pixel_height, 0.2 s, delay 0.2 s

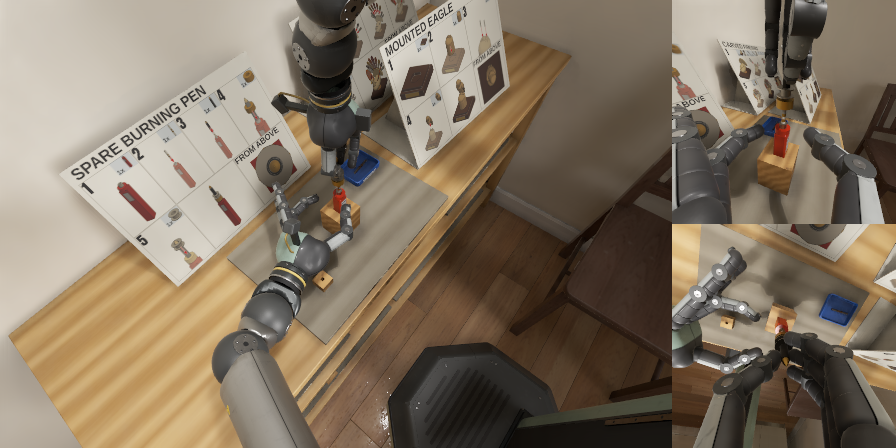R -20 488 424, 2 100 7, 27 -7 96, 6, tips 0 -12 145, 23 9 147, 0 12 148, -23 9 147. L -40 557 379, 38 8 92, 92 -1 -38, 45, tips 0 32 145, 23 -101 131, 0 -31 146, -23 -103 129. Base. Camera 717, -4 85 52, 100 5 0

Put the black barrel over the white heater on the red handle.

R336161234500500500494t500502500i500500500m500496499r500500500 L327206160500500500501t500500500i500498498m500500500r500501501 B500500500
